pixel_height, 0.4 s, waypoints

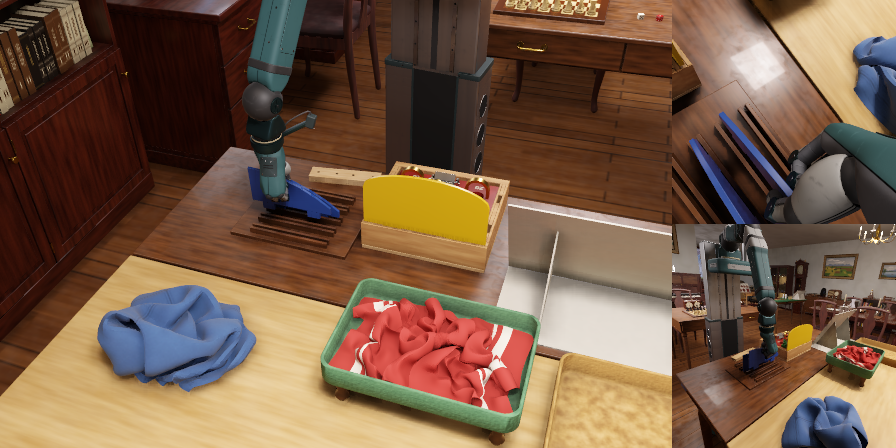R -147 871 1219, 12 80 59, -16 60 -78, 0, tips 18 44 119, 19 38 70, 5 36 70. Base. Camera 972, -3 62 78, 100 5 0

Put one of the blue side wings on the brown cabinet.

R287189105500499500500t498511496i500499500m500498500 B500500500
